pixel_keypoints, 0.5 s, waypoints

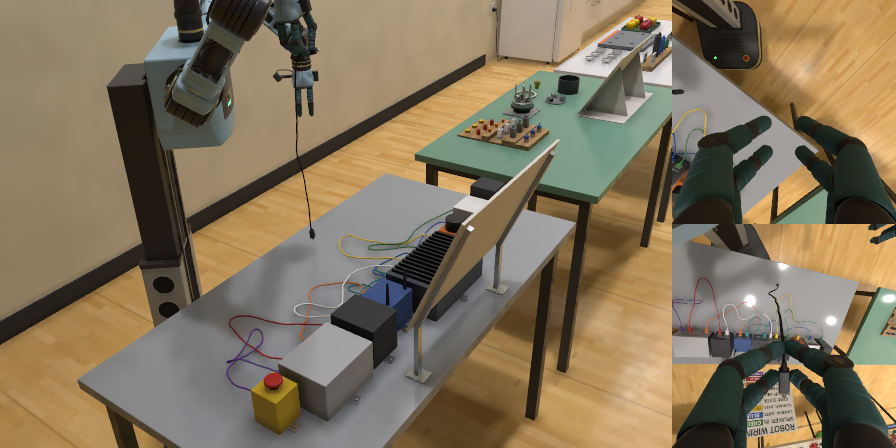R -81 -417 1606, 24 77 59, 43 -63 65, 0, tips 18 -6 130, 19 7 130, -19 13 131, -19 -13 131. L -98 -364 2148, 6 87 49, -5 -49 87, 25, tips 18 20 131, 19 -21 131, -19 -20 131, -19 21 131. Base. Camera 1051, -6 -87 -49

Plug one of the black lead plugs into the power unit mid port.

R476284473478362466484357467t500502499i500497498m500494498r500506498 L466273499469326497469331501t500500500i500501500 B500500500
